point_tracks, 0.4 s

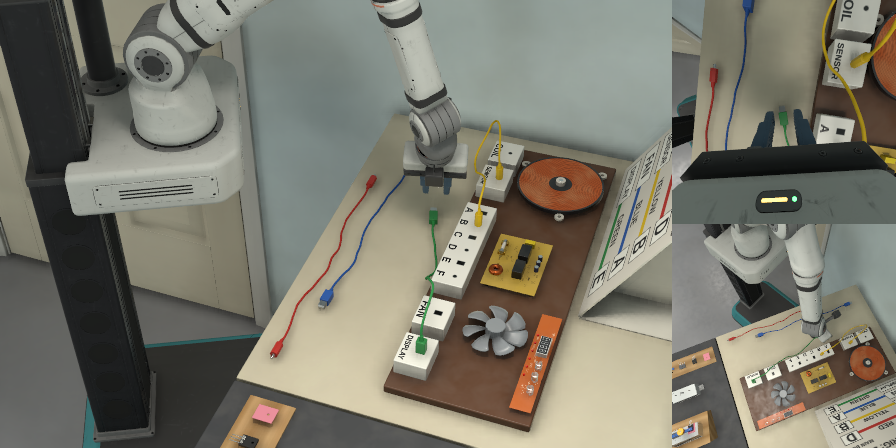R 184 -69 2059, 9 46 88, 99 6 -13, 27. Base. Camera 1399, -4 -75 -66
0: (434.7, 151.7, 1.953)
1: (422.6, 184.7, 2.062)
2: (448.2, 186.1, 2.056)
base: (0.000, 0.000, 0.000)

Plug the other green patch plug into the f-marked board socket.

0: (435.0, 156.5, 1.953)
1: (422.0, 187.6, 2.064)
2: (447.5, 189.0, 2.058)
